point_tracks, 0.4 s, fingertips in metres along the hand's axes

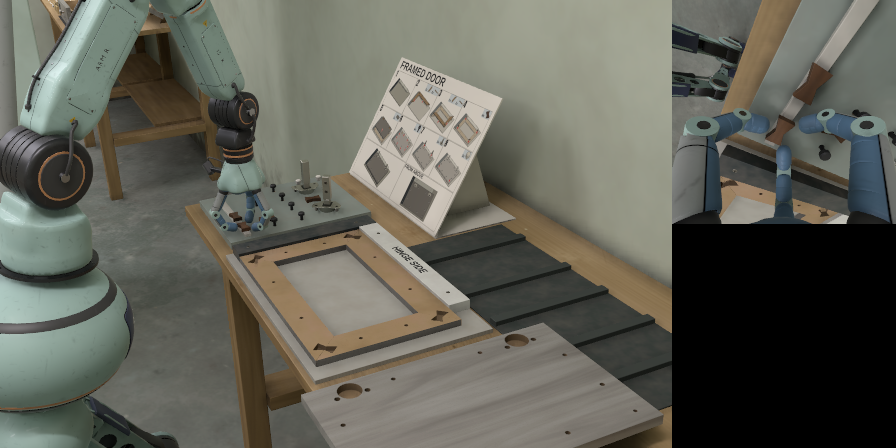R -183 7 1684, 5 91 41, 92 -21 34, 36, tips 0 -26 133, 23 13 132, -22 13 133. Base. Camera 699, -5 -91 -41
0: (239.5, 171.9, 1.634)
1: (232.4, 229.5, 1.674)
2: (258.5, 223.8, 1.693)
3 thumb: (0.000, -0.026, 0.133)
4 index: (0.023, 0.013, 0.132)
5 middle: (-0.022, 0.013, 0.133)
base: (0.000, 0.000, 0.000)

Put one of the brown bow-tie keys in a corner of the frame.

0: (239.6, 172.2, 1.634)
1: (234.6, 229.3, 1.676)
2: (256.4, 224.5, 1.692)
3 thumb: (0.000, -0.020, 0.133)
4 index: (0.019, 0.011, 0.132)
5 middle: (-0.018, 0.011, 0.133)
